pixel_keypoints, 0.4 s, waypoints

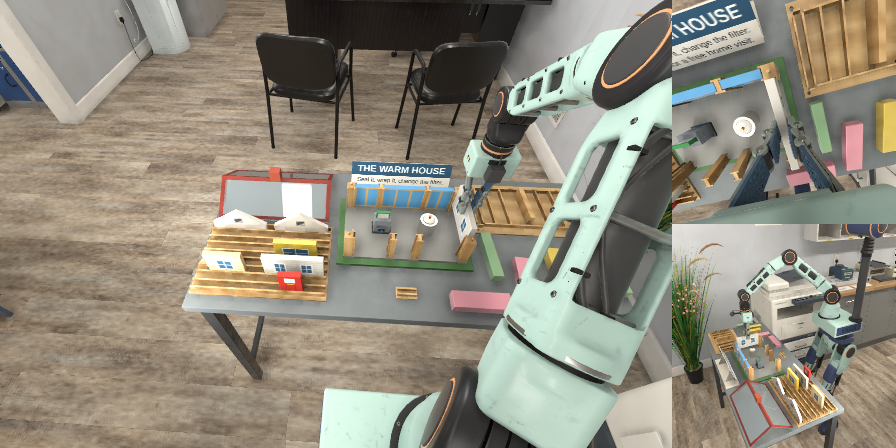R 337 -46 818, 0 63 78, 100 5 -4, 13. Base. Camera 730, 0 -63 -78

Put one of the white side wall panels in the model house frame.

R643430524623480521633481522 B500500500
